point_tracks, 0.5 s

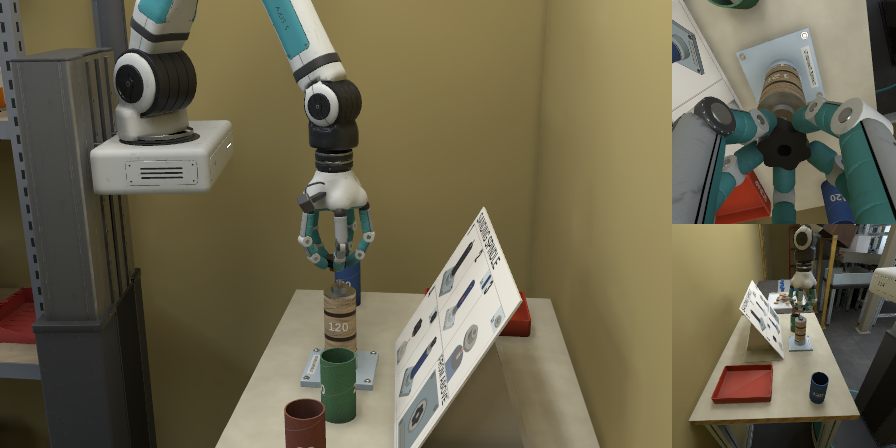R 0 55 1236, 2 96 29, -17 -28 94, 31, tips 0 -22 146, 22 -8 146, 15 20 146, -13 19 146, -21 -6 145. Camera 619, -2 -96 -29
0: (333.7, 185.4, 1.201)
1: (337.9, 262.2, 1.212)
2: (332.5, 252.0, 1.260)
3: (0.000, -0.022, 0.146)
4: (0.022, -0.008, 0.146)
5: (0.015, 0.020, 0.146)
6: (-0.013, 0.019, 0.146)
7: (-0.021, -0.006, 0.145)

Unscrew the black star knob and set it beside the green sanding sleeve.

0: (316.9, 195.7, 1.178)
1: (315.9, 272.3, 1.196)
2: (321.0, 264.7, 1.229)
3: (0.000, -0.013, 0.142)
4: (0.008, 0.001, 0.138)
5: (0.008, 0.004, 0.137)
6: (-0.004, 0.008, 0.139)
7: (-0.012, -0.002, 0.141)
